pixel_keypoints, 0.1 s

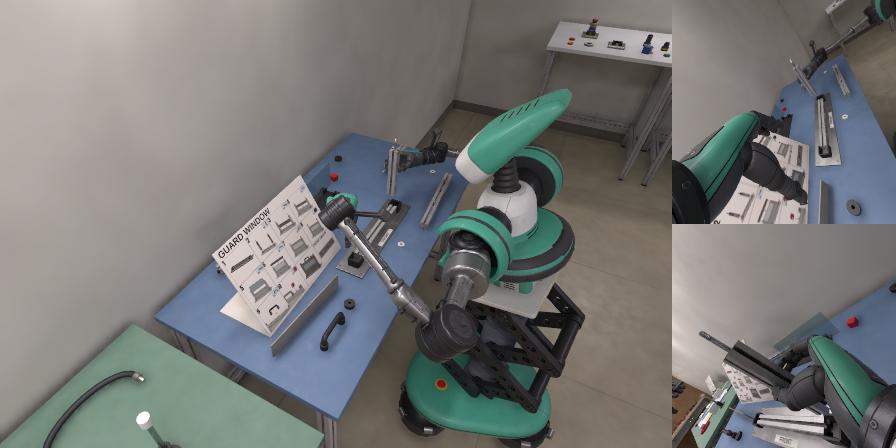R 217 -206 1534, -51 60 -62, -86 -33 39, 25, tips 15 27 124, 23 67 125, 7 67 125, -10 42 56, -22 42 51. L 36 1 1099, 5 56 82, -10 82 -56, 96, tips 15 12 123, 21 -106 124, 4 -106 125, -13 -107 122, -28 -104 102. Base. Camera 1791, -1 -76 -65

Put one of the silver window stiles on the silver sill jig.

R574401503565425503557422499t502517495i499493498m500491497r500500500l501499501 L512457500 B500500500
